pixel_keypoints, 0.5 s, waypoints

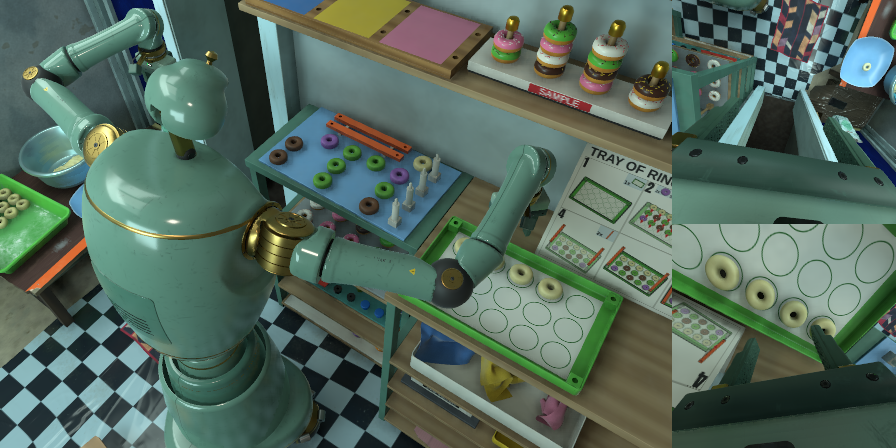R 392 19 1237, 5 63 77, -99 13 -5, 68. L -472 -365 1535, 3 64 77, -82 -42 38, 110. Base. Camera 1105, -3 -64 -77

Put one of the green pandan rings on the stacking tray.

R602395571615447565579452567 L319248500315293500348315500 B500500500
